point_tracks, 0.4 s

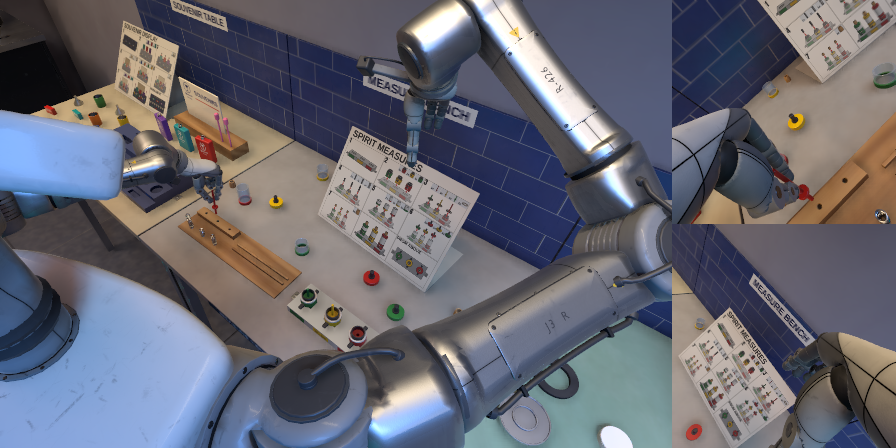R 140 -150 693, -1 70 72, 35 -67 66, 104, tips 9 -10 133, 25 112 135, 7 113 135, -11 113 131. L -357 -79 1151, -1 70 72, -77 45 -45, 0, tips 17 -39 134, 18 -58 136, 7 -47 76, -11 -44 68. Base. Camera 892, 1 -70 -72
0: (426.6, 71.2, 0.608)
1: (406.5, 157.3, 0.653)
2: (422.2, 120.3, 0.734)
3: (0.009, -0.010, 0.133)
4: (0.025, 0.112, 0.135)
5: (0.007, 0.113, 0.135)
6: (-0.011, 0.113, 0.131)
10: (203.2, 162.8, 1.065)
11: (209.6, 197.5, 1.146)
12: (215.8, 194.7, 1.155)
13: (0.017, -0.039, 0.134)
14: (0.018, -0.058, 0.136)
15: (0.007, -0.047, 0.076)
16: (-0.011, -0.044, 0.068)
base: (0.000, 0.000, 0.000)

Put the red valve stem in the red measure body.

0: (427.0, 71.3, 0.607)
1: (406.7, 157.5, 0.652)
2: (422.4, 120.4, 0.733)
10: (219.0, 170.4, 1.007)
11: (225.1, 206.0, 1.089)
12: (231.6, 202.9, 1.098)
13: (0.017, -0.043, 0.133)
14: (0.019, -0.055, 0.135)
15: (0.007, -0.047, 0.075)
16: (-0.011, -0.043, 0.068)
